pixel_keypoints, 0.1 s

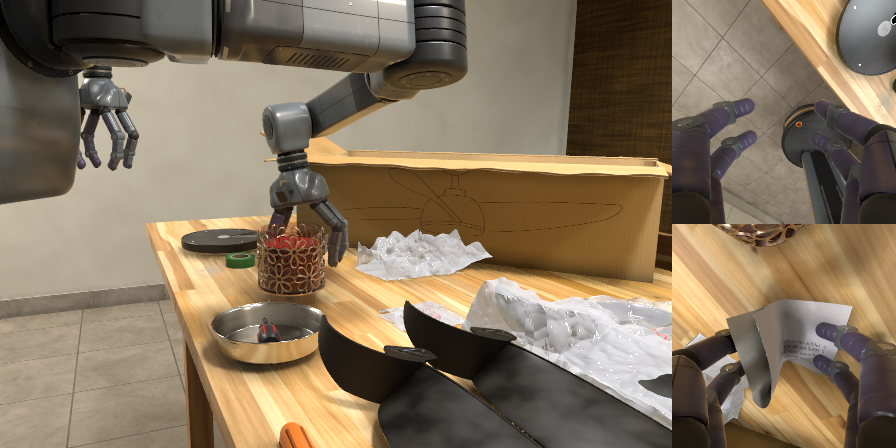R -47 69 1083, 18 98 12, -95 14 28, 76, tips 22 -48 176, 22 47 176, -22 47 176, -22 -47 176. L -515 -139 1228, 0 98 18, 92 7 -38, 69, tips 22 44 176, 22 -44 176, -22 -44 176, -22 44 176. Camera 296, 0 -98 -18

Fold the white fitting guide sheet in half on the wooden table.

R461466501496550502454560501t500503500i500496500m500496500r500503500 L265323500285406499253404501t500500500i500500500m500500500r500500500
